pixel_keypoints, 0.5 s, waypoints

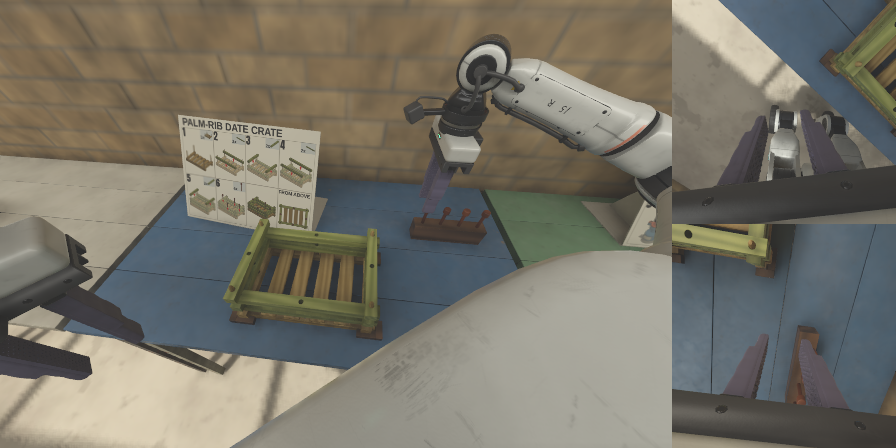R 208 -55 511, -1 67 75, 11 -74 66, 40. L -271 146 263, 0 66 75, 72 -52 46, 42. Base. Camera 1332, 0 -67 -75

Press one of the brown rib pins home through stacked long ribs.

R615386551598467548593444536 L153626500
